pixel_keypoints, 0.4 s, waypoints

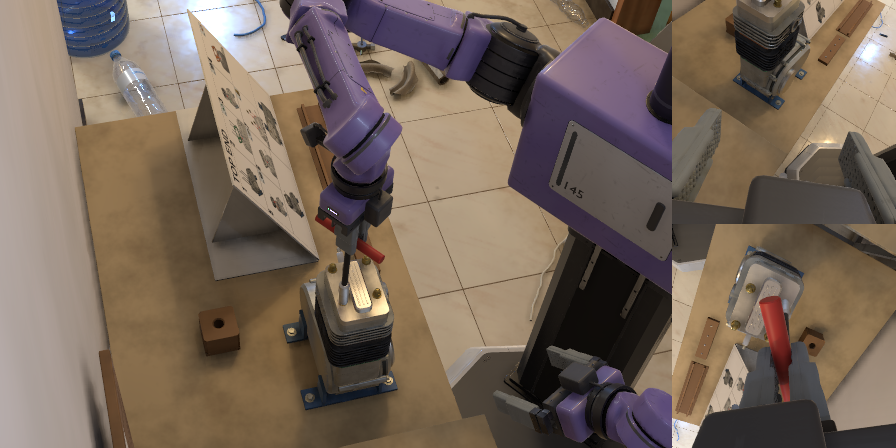R 21 19 1412, -5 59 81, -63 61 -49, 13. L 256 205 1392, -56 -15 82, 75 -51 42, 94. Base. Camera 1592, 5 -59 -80

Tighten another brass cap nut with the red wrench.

R520438498525521493504521504 L761770500 B500500500
